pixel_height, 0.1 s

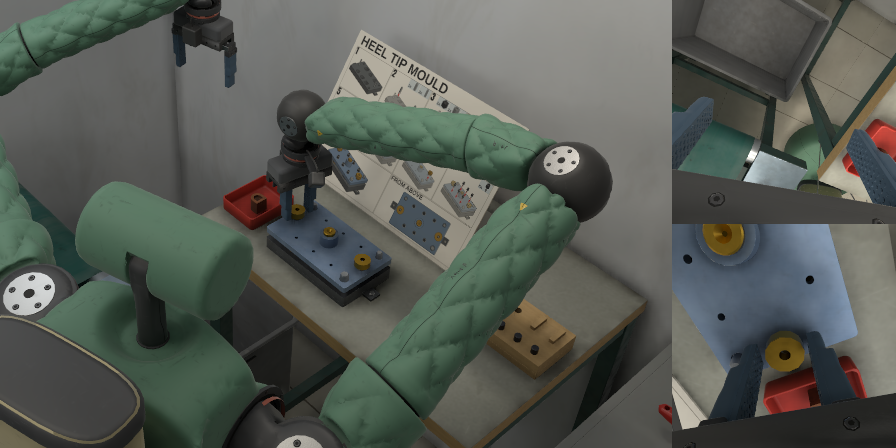R 0 1212 1408, -1 100 -1, -83 -1 -56, 37. L -193 1100 1683, 0 100 0, 84 0 -54, 110. Camera 1283, 4 66 75, 100 -6 0

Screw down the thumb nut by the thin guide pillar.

R296208072500500500498 L204069183
